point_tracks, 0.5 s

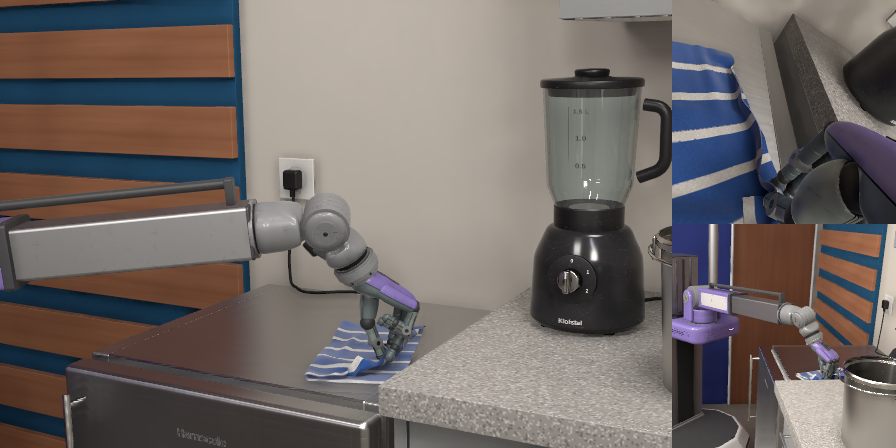R 74 189 1467, -4 99 16, 92 -3 40, 0, tips 19 42 122, 23 57 122, 8 51 124, -8 28 64, -17 31 56. Camera 1332, -2 -98 -18
0: (388.8, 271.0, 1.448)
1: (378.8, 350.1, 1.463)
2: (390.8, 349.0, 1.471)
3: (0.019, 0.042, 0.122)
4: (0.023, 0.057, 0.122)
5: (0.008, 0.051, 0.124)
6: (-0.008, 0.028, 0.064)
7: (-0.017, 0.031, 0.056)

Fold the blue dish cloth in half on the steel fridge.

0: (391.9, 278.1, 1.447)
1: (381.2, 356.9, 1.463)
2: (393.7, 356.3, 1.469)
3: (0.018, 0.061, 0.113)
4: (0.022, 0.055, 0.121)
5: (0.005, 0.038, 0.117)
6: (-0.008, 0.028, 0.063)
7: (-0.016, 0.031, 0.057)
